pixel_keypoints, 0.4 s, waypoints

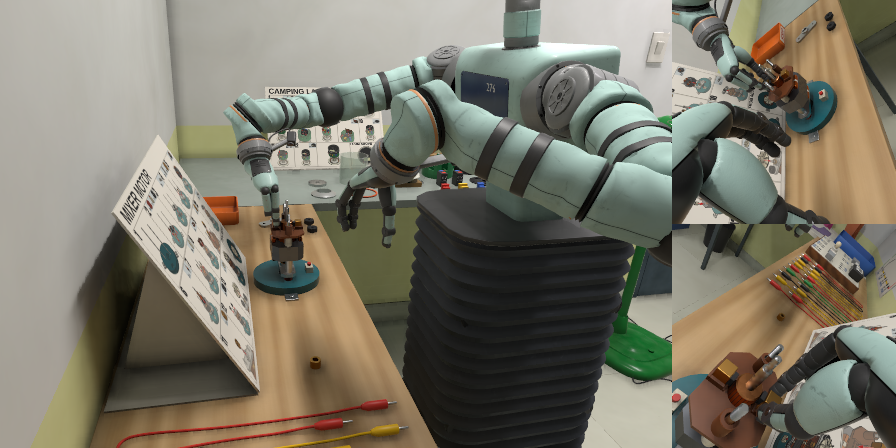R -113 -8 909, 13 92 37, 20 34 -92, 2, tips 13 29 105, 13 49 106, 6 38 56. L 45 10 711, -4 93 37, 65 30 -70, 64, tips 13 -1 105, 20 -78 106, 5 -78 105. Base. Camera 452, 4 -93 -36

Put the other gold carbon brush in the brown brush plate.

R427400501438490504439498498t500499500i500501500m500500500 L535387500550522502512497498t500499500i500501500
